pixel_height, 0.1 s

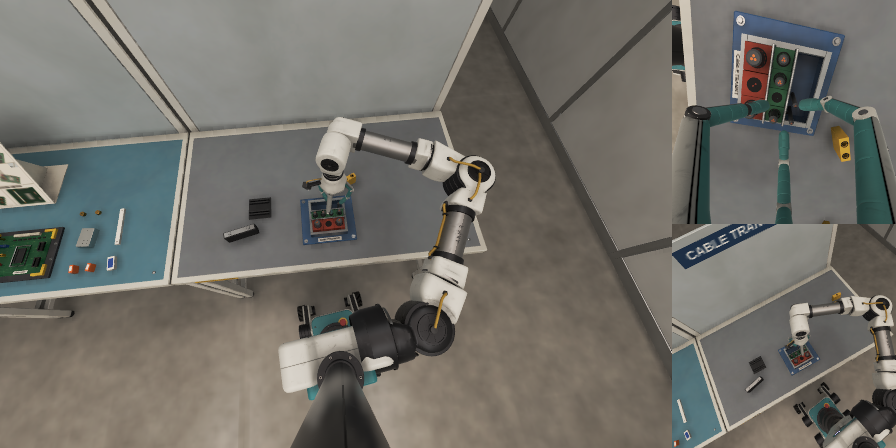R -13 828 400, -1 100 0, 23 0 97, 45, tips 0 -29 199, 25 14 199, -25 15 199. Base. Camera 944, 0 93 36, 100 0 0

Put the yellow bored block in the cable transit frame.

R335197120500542499501t500499500i500500500m500500500 B500500500
